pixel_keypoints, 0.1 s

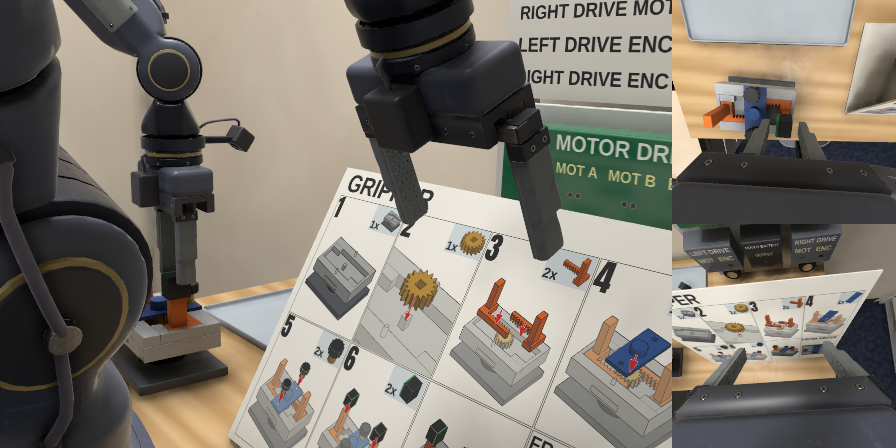R 93 -3 507, 32 83 46, 61 19 -77, 110. L -182 50 852, -2 97 22, 56 19 -81, 40. Base. Camera 379, 1 -98 -22

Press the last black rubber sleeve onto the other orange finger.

R587247500 L355379508368543507348526507 B500500500
